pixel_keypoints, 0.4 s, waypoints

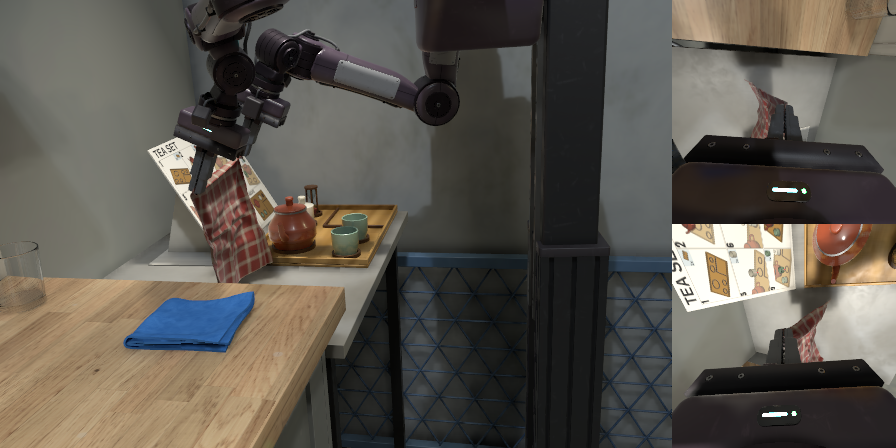R -186 -152 1354, -36 86 37, 90 42 -9, 2. L -235 -66 1140, -33 87 38, -91 -39 12, 2. Base. Camera 515, -7 -95 -30

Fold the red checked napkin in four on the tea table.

R423288497396365497408375497 L373313492346406492355412493 B500500500
